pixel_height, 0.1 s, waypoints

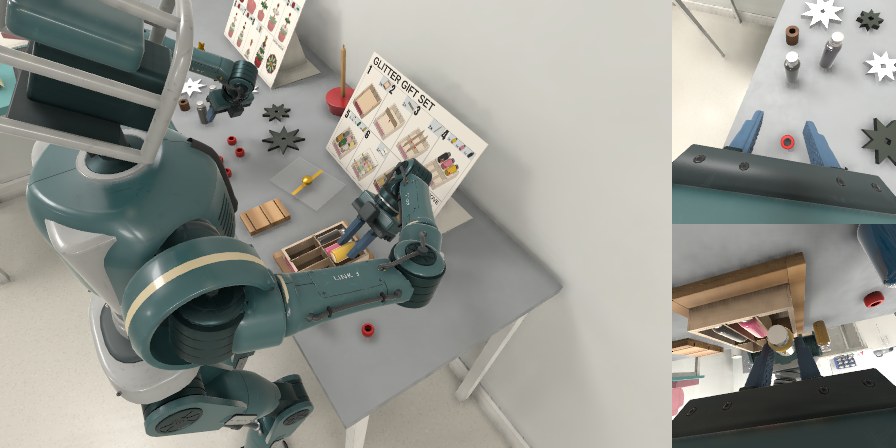R 27 793 580, -65 66 -39, 51 0 -86, 29. L -325 776 1028, -48 80 35, 77 20 61, 56. Base. Camera 868, 0 78 63, 100 0 0

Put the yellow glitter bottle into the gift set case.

R347246075500500500495 L216110094508494500500 B500500500
